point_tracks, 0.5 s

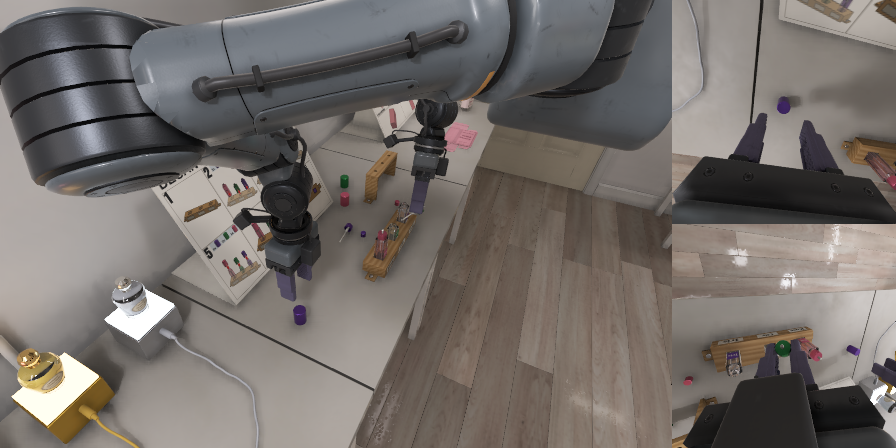R 182 -40 842, -13 94 31, -27 27 -92, 20. L -73 109 693, 0 77 64, 46 -57 68, 46. Camera 1440, 0 -77 -64
0: (427.0, 151.8, 0.805)
1: (416.7, 203.2, 0.861)
2: (415.4, 207.2, 0.824)
10: (291.0, 233.2, 0.616)
11: (304.7, 270.2, 0.715)
12: (285.9, 294.2, 0.670)

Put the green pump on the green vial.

0: (411.1, 147.7, 0.811)
1: (412.5, 200.7, 0.855)
2: (406.8, 203.4, 0.827)
10: (291.1, 233.2, 0.616)
11: (304.8, 270.2, 0.715)
12: (286.0, 294.2, 0.670)
